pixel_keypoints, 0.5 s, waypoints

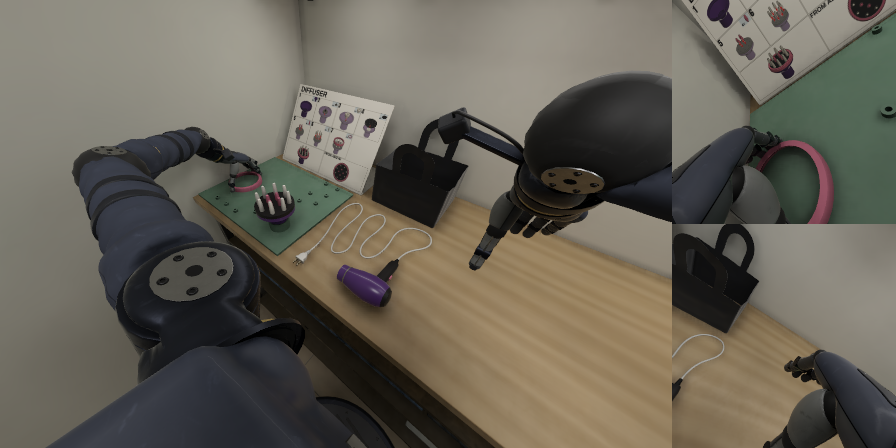R 241 26 343, 0 72 70, 76 -46 47, 96, tips 15 -12 123, 21 106 124, 4 106 125, -13 107 122, -28 104 102. L -333 -162 842, 1 70 72, -51 62 -59, 96, tips 16 20 119, 21 -109 123, 4 -109 124, -12 -105 121, -28 -101 104. Base. Head 49 44. Camera 493, 0 -72 -70

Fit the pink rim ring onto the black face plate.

R707421502 L400388500399445499422423500t497489503i500509503m500504501r500504501l500500500 B500500500
